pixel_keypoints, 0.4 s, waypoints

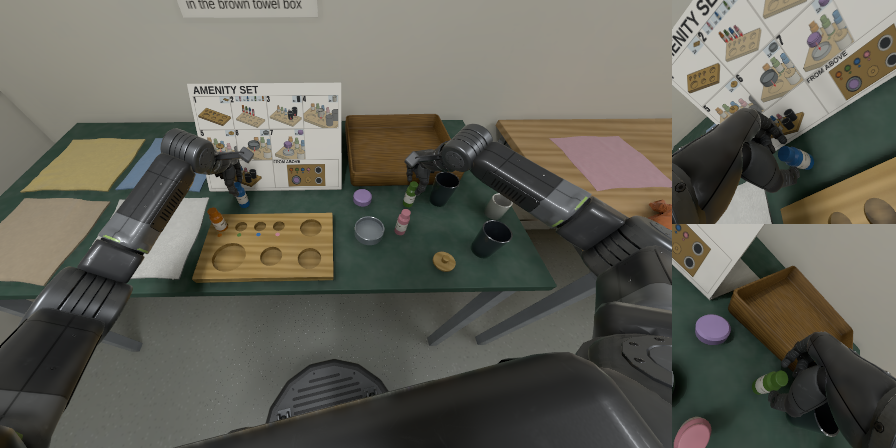R 221 -113 721, 0 60 80, -22 -78 58, 24, tips 15 20 124, 15 74 125, 6 43 74, -10 40 66, -21 39 59. L -277 -108 716, 0 60 80, 4 80 -60, 24, tips 15 -20 124, 15 -73 125, 6 -43 74, -10 -40 66, -21 -39 60. Base. Head -12 52. Camera 593, 0 -60 -80

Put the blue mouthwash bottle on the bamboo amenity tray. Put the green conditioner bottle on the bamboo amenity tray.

R589386500579445503574432497t500506500i500495500m500501500r500500501l500500499 L386388500400447504403435496t500494500i500508500m500500501r500500500l501500500 B500500500
